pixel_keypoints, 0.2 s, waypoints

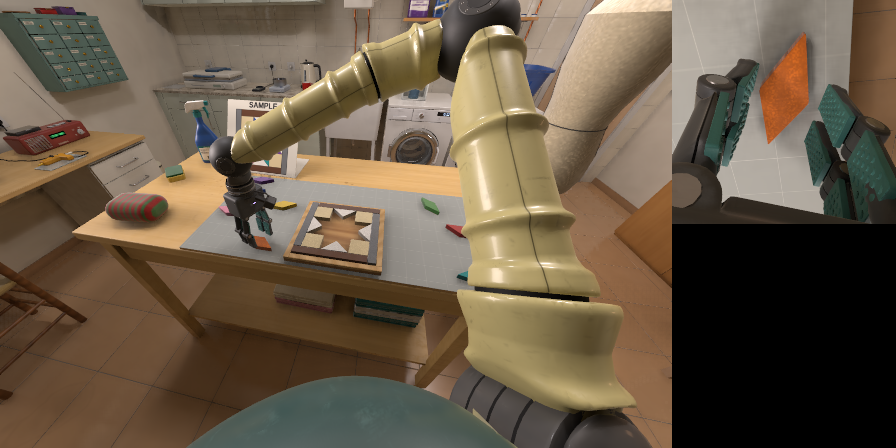R -227 27 642, 0 75 66, -55 55 -62, 47. Base. Head -22 41. Camera 1361, 0 -75 -66

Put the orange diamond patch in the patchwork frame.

R411469520430509517413529518 B500500500
